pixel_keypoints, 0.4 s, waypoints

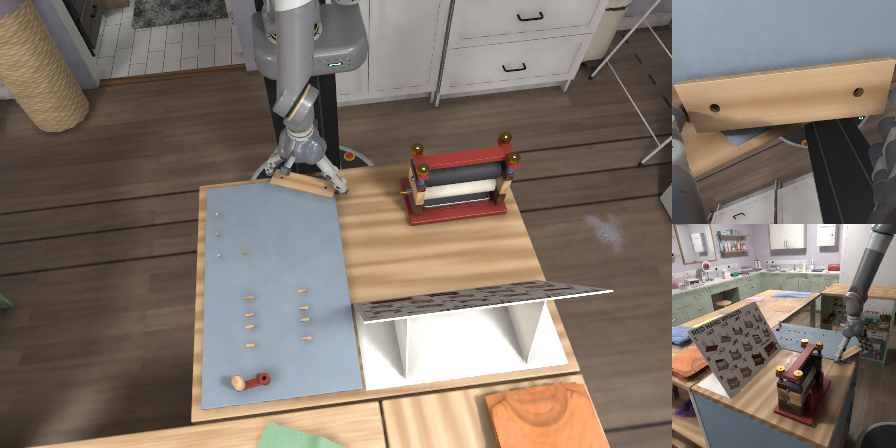R -73 -127 1316, 4 48 87, -89 -37 25, 152, tips 0 -101 171, 30 98 173, 0 99 174, -30 99 174. Base. Camera 1055, -4 -54 -84

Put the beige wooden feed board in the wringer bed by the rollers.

R465379506498442500442409503t500500500i500501500m500500500r500500500 B500500500
